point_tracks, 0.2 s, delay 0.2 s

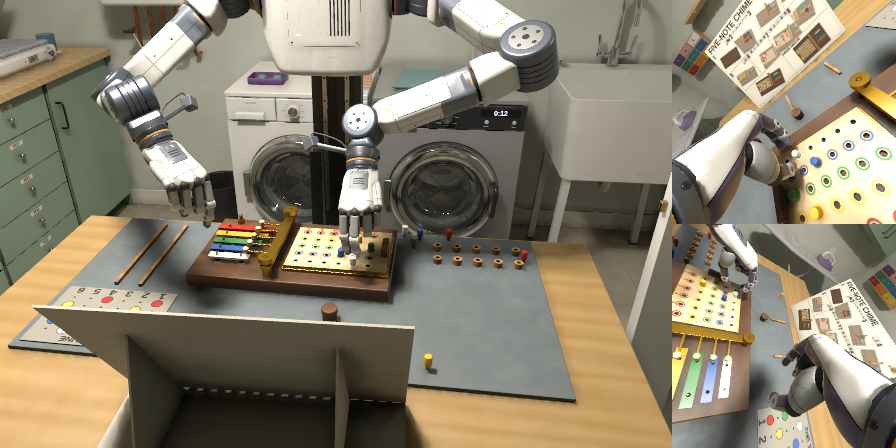R -251 -15 1012, 3 88 48, 78 29 -56, 30, tips 15 16 124, 15 77 125, 6 44 74, -10 40 66, -22 39 59. L 33 36 1069, 6 91 41, 15 -42 90, 24, tips 15 -27 125, 24 -66 125, 7 -67 125, -10 -40 66, -22 -39 59. Base. Camera 1490, -2 -88 -48
0: (183.9, 151.4, 0.954)
1: (185.4, 210.8, 1.026)
2: (203.2, 218.5, 0.998)
3: (0.015, 0.016, 0.124)
4: (0.015, 0.077, 0.125)
5: (0.006, 0.044, 0.074)
6: (-0.010, 0.040, 0.066)
7: (-0.022, 0.039, 0.059)
10: (349.8, 182.3, 1.020)
11: (354.1, 237.0, 1.089)
12: (351.2, 247.6, 1.049)
13: (0.015, -0.027, 0.125)
14: (0.024, -0.066, 0.125)
15: (0.007, -0.067, 0.125)
16: (-0.010, -0.040, 0.066)
17: (-0.022, -0.039, 0.059)
base: (0.000, 0.000, 0.000)

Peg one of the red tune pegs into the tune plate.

0: (184.1, 151.4, 0.955)
1: (185.6, 210.7, 1.026)
2: (203.3, 218.5, 0.998)
3: (0.016, 0.016, 0.124)
4: (0.015, 0.078, 0.125)
5: (0.006, 0.043, 0.073)
7: (-0.021, 0.039, 0.059)
10: (373.9, 170.4, 1.029)
11: (374.1, 222.8, 1.106)
12: (372.1, 234.0, 1.067)
13: (0.015, -0.027, 0.124)
